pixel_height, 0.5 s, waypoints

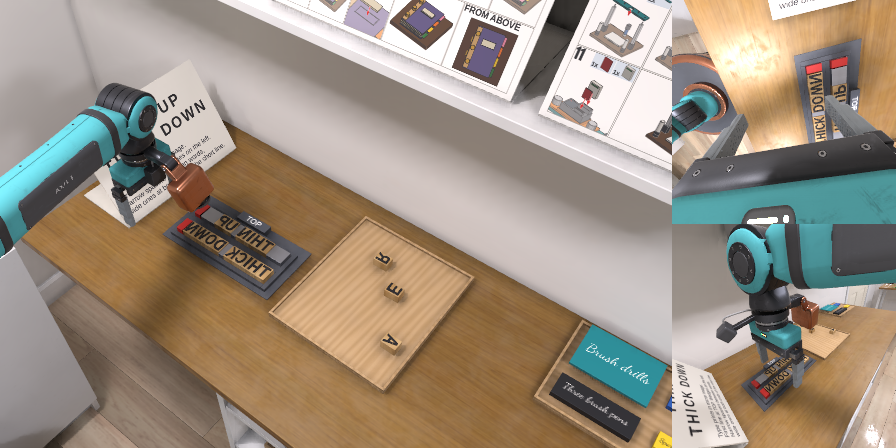R -355 963 917, 0 100 0, 59 0 81, 108. Base. Camera 1137, 0 75 67, 100 -1 0

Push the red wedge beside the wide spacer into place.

done
